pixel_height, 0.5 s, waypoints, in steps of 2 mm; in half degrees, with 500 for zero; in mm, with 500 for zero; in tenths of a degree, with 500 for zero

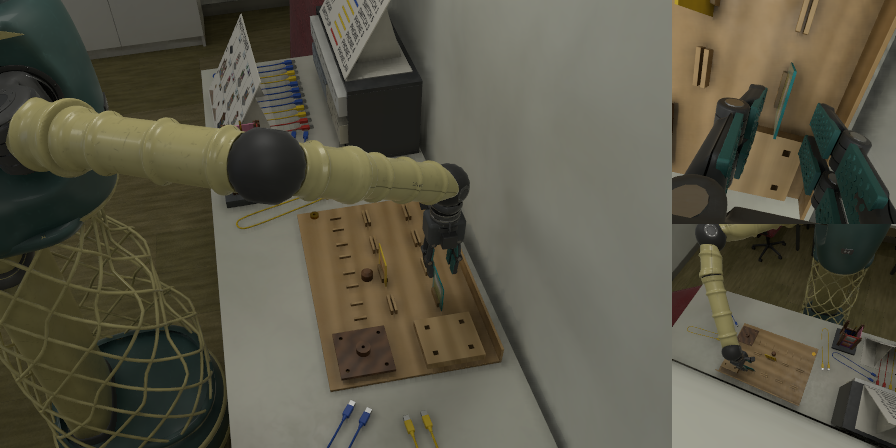R 184 1112 1011, 0 100 0, 99 0 16, 40. Base. Camera 2068, -3 70 72, 100 5 0

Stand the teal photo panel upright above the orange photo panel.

R438277454500498500500 B500500500
